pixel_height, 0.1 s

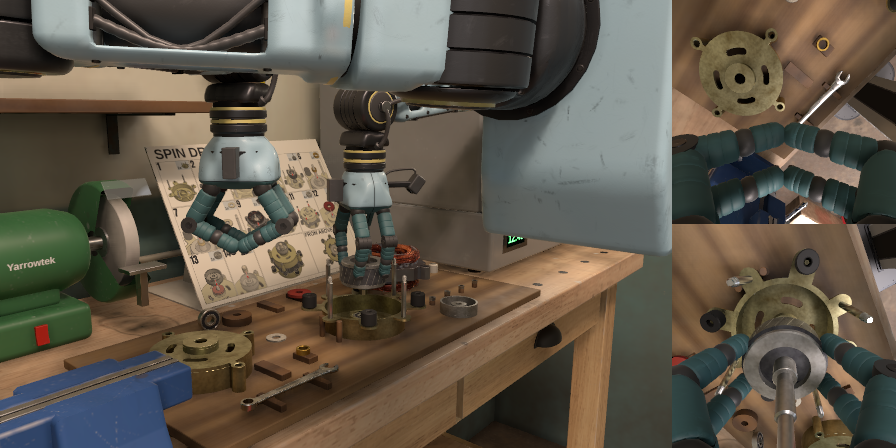R 38 210 839, -1 100 0, 30 0 -95, 52, tips 19 -33 131, 19 35 131, -19 34 131, -19 -34 131. L -103 154 644, 0 100 0, 100 0 -7, 0, tips 19 7 108, 19 -7 109, -19 -7 109, -19 6 109. Base. Camera 318, 0 18 98, 100 0 0

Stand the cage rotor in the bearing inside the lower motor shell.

R364278085500500499485t500523494i500463487m500463487r500535488 L242256164t500499499i500501499m500502499r500499499 B500500500
